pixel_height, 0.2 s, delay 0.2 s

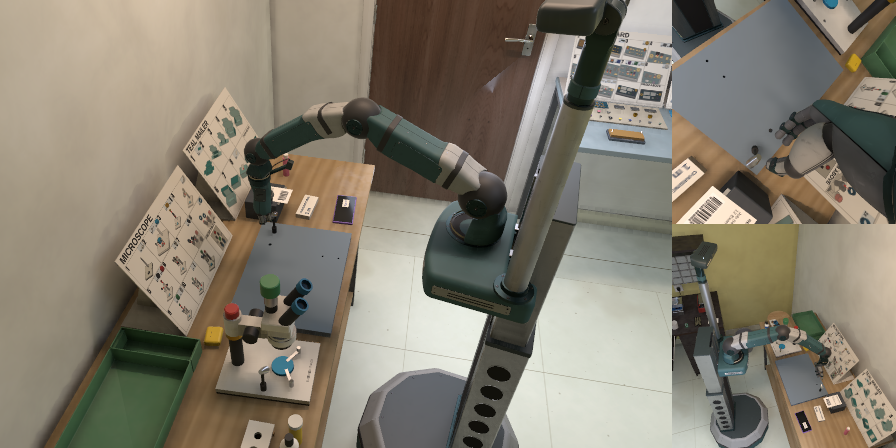R -163 1166 1384, 8 80 60, -10 60 -79, 31, tips 15 24 125, 24 70 126, 6 70 125. Base. Camera 1321, 2 66 75, 100 -4 0

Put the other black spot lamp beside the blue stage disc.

R271210126500503500500t500499500i500501500m500500500 B500500500
